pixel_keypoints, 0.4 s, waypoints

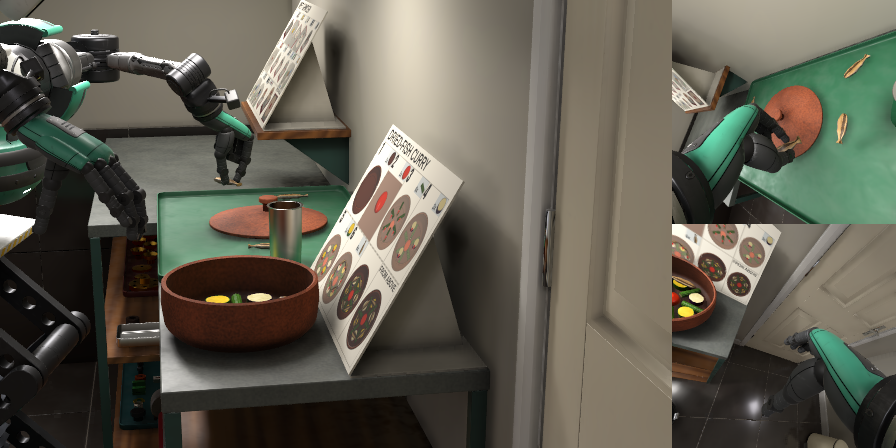R -288 1 1243, 1 96 27, 100 2 -9, 96, tips 15 -12 123, 21 106 124, 4 106 125, -13 107 122, -28 104 102. L -196 -89 2003, -10 95 28, -69 14 -71, 4, tips 15 -33 125, 16 -60 126, 7 -44 63, -10 -42 56, -22 -41 51. Base. Camera 582, 0 -96 -27

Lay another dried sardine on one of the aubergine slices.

R246349500206499500302501500t500500500i500500500r500500500 L407346434396447436405445433t502490497i502510497m500500499r499499500l500500500 B500500500
